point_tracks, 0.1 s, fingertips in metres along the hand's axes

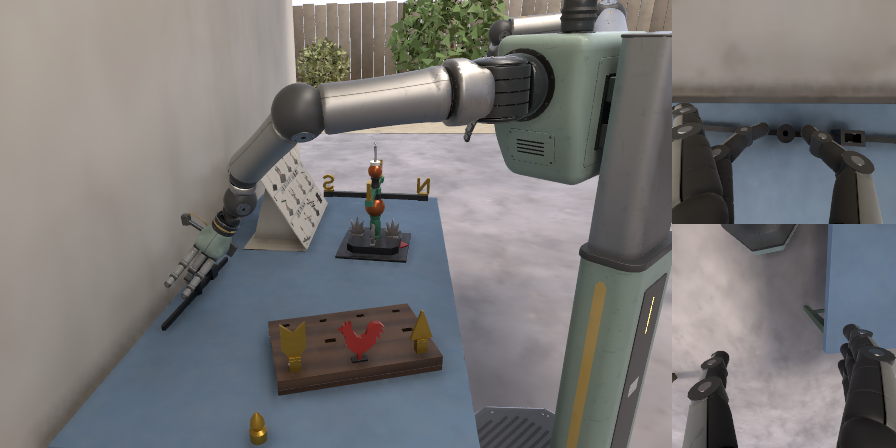R 495 -282 1617, 3 93 36, -99 -3 15, 126, tips 0 -75 145, 23 74 147, 0 74 147, -23 74 147. L -345 122 1235, -55 75 36, 19 -31 93, 36, tips 0 29 144, 23 -97 134, 0 -25 145, -23 -97 134. Base. Camera 609, -2 -93 -36
0: (492.9, 96.5, 1.574)
1: (513.4, 135.0, 1.606)
2: (466.2, 134.7, 1.629)
3 thumb: (0.000, -0.075, 0.145)
4 index: (0.023, 0.074, 0.147)
5 middle: (0.000, 0.074, 0.147)
6 ring: (-0.023, 0.074, 0.147)
10: (216.4, 236.4, 1.192)
11: (198.7, 268.3, 1.262)
12: (188.5, 277.6, 1.209)
13 thumb: (0.000, 0.029, 0.144)
14 index: (0.023, -0.097, 0.134)
15 middle: (0.000, -0.025, 0.145)
16 ring: (-0.023, -0.097, 0.134)
base: (0.000, 0.000, 0.000)

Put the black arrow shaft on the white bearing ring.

10: (217.1, 238.3, 1.195)
11: (200.2, 269.4, 1.268)
12: (188.6, 280.0, 1.209)
13 thumb: (0.000, 0.032, 0.145)
14 index: (0.023, -0.103, 0.129)
15 middle: (0.000, -0.029, 0.146)
16 ring: (-0.023, -0.102, 0.129)
